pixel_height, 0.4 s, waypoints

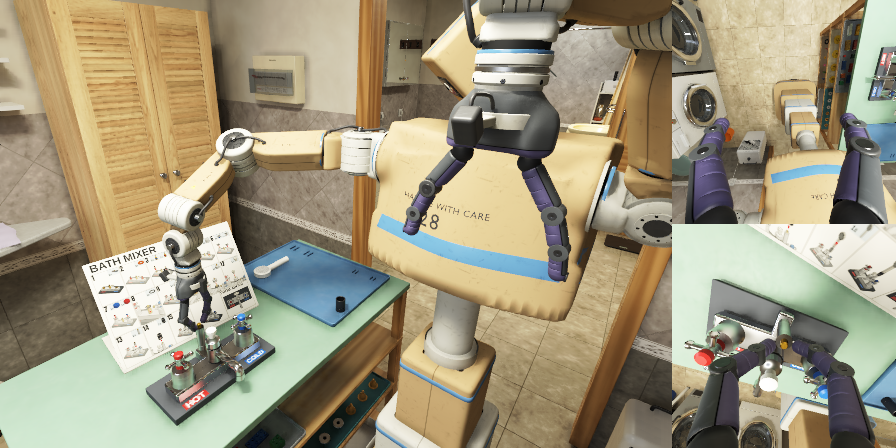R -345 616 765, 1 100 1, 34 -1 94, 19, tips 0 -18 146, 0 17 146. L 146 167 336, -1 100 -1, -78 0 63, 126, tips 0 75 146, 0 -74 147. Base. Camera 759, 0 40 91, 100 -1 0

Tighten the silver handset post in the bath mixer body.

R198321141499412500494t500504499i500495498 L476241592500500500500 B500500500
